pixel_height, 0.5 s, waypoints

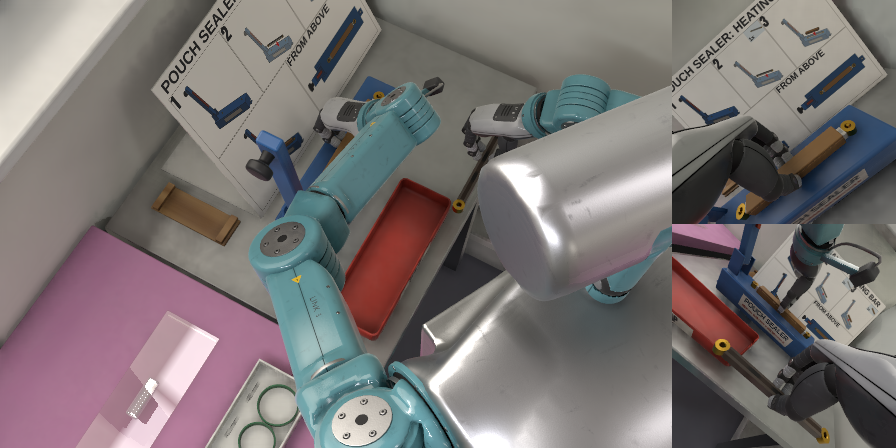R 226 1223 694, 0 100 0, -87 0 49, 9, tips 15 34 124, 22 57 125, 4 58 125. L 12 1212 713, 4 100 7, 88 0 -48, 18, tips 15 -29 124, 20 -62 125, 4 -63 125. Base. Camera 1294, -1 91 42, 100 1 0

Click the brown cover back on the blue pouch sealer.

R438200073500500500491t502516494i498490495m500495498 L349129113501501509511t500507500i500493500m500493500 B499500500
